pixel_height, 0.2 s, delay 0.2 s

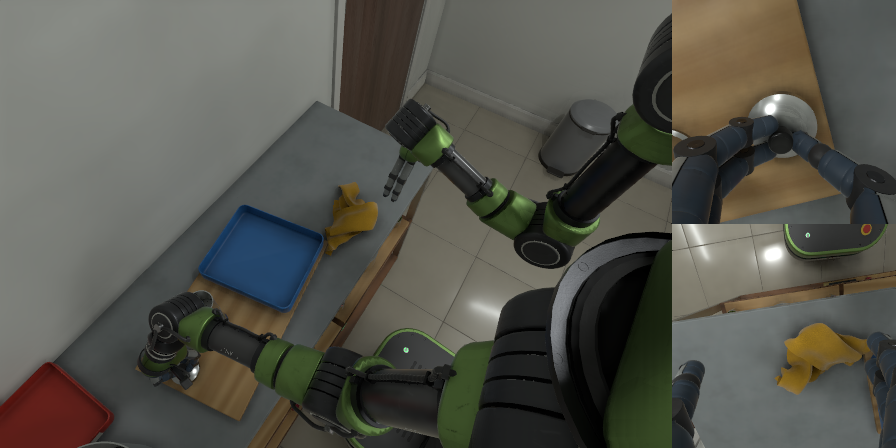R 207 755 608, 0 100 0, -59 0 -81, 126, tips 0 -75 146, 12 74 147, -12 74 147. L -315 929 176, 0 100 0, -73 0 -69, 9, tips 0 13 144, 12 -13 146, -12 -12 146. Base. Camera 978, 3 85 52, 100 -4 0

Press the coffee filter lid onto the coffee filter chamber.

R405174223 L178366062500500500491t500487494i500511496m500511496 B500500500
